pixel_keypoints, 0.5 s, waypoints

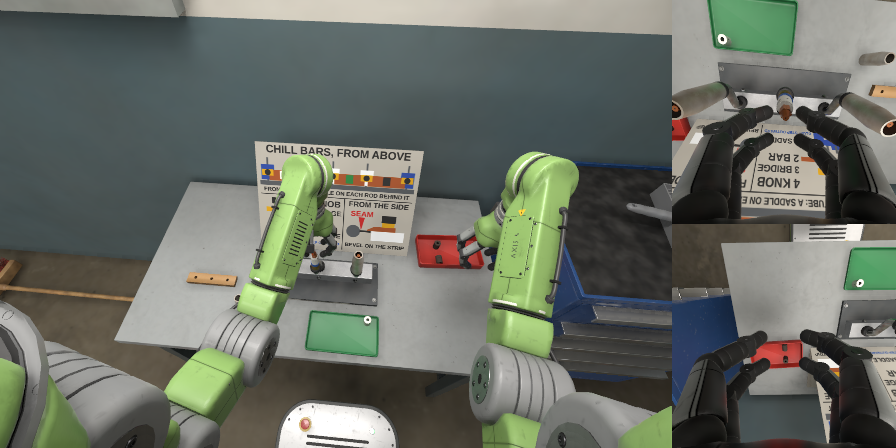R 319 76 689, 0 57 82, -100 -7 4, 35, tips 18 -26 146, 18 26 146, -18 26 146, -18 -25 146. L -53 57 774, 0 57 82, -100 -3 2, 24, tips 19 20 147, 18 -20 146, -18 -20 147, -18 20 147. Base. Head 5 55. Camera 1650, 0 -57 -82

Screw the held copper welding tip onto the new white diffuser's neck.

R665504500655550500627548500t500500500i500500500m500500500r500500500 L470491499465540488483526510i500500500m500500500r500500500 B500500500 E500500
